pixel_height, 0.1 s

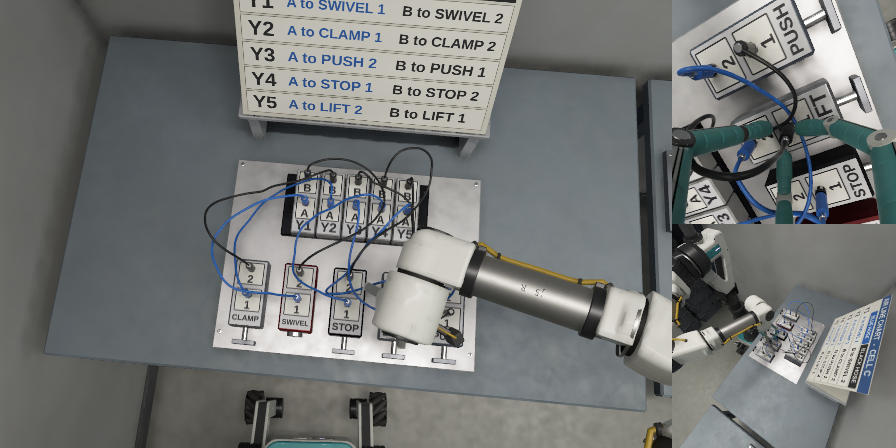R 101 1010 112, 5 99 13, -87 11 -48, 25, tips 0 -19 200, 17 9 199, -16 10 199. Base. Camera 1083, -1 97 24, 100 1 0

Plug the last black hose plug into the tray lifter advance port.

R398304094500500500501t500499500i501500500m500500500 B500500500
